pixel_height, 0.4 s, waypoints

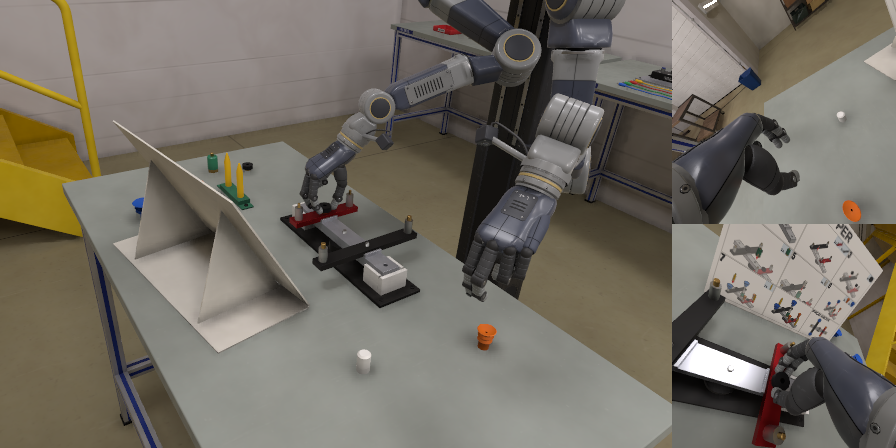R 2 555 1047, 0 100 0, -92 0 -38, 21, tips 15 28 124, 24 62 125, 6 64 126, -10 43 56, -22 42 51. L 234 440 625, 0 100 0, 68 0 74, 44, tips 15 -17 124, 23 -76 126, 6 -76 125, -10 -40 66, -21 -39 59. Base. Camera 635, 2 50 87, 100 -5 0

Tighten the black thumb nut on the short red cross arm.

R324204079501545500485t499518494i498490497m500489495r500500500l500500500 L487279195500500500501t500499500i500500500m500499500r500500500l500500499 B500500500
